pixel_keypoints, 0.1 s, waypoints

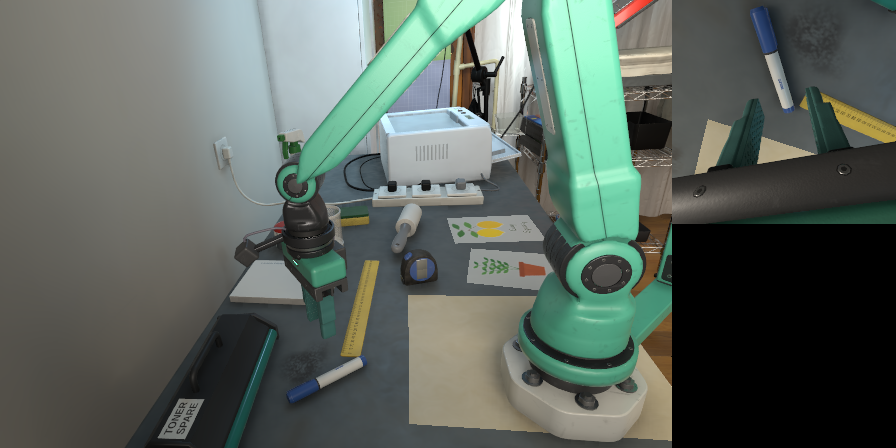R -22 140 605, 10 90 42, -46 -33 82, 38. Camera 490, -9 -90 -42

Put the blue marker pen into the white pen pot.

R466549486486674488468642487
